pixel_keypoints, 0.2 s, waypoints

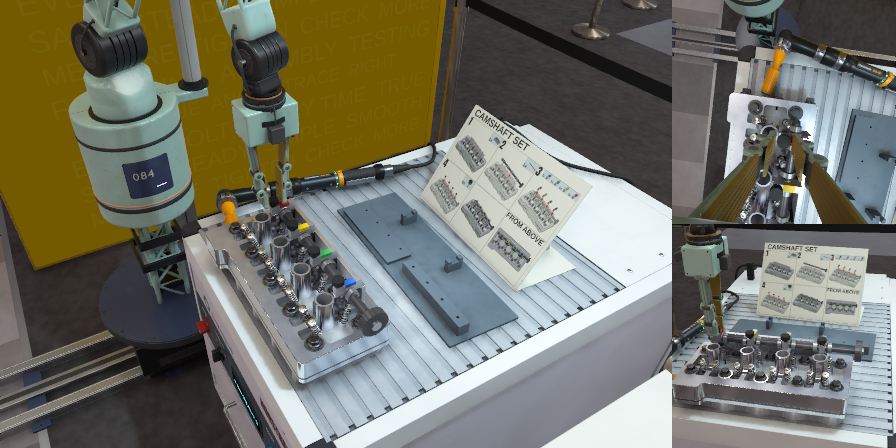R -148 -69 1353, 0 78 63, 87 -32 39, 32. Camera 995, 0 -78 -63

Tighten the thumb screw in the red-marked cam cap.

R432389500432456505440453496
